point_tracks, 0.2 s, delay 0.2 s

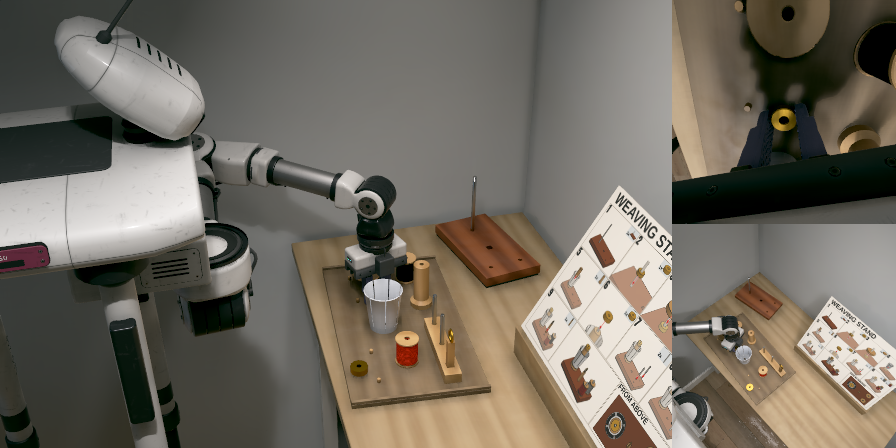R 79 144 1709, 4 86 51, 89 -26 37, 24. Base. Camera 1857, -4 -86 -51
0: (374.7, 244.5, 1.648)
1: (365.6, 299.8, 1.700)
2: (385.5, 293.2, 1.717)
base: (0.000, 0.000, 0.000)

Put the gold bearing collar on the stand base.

0: (374.5, 230.1, 1.631)
1: (366.5, 286.0, 1.685)
2: (384.3, 280.2, 1.700)
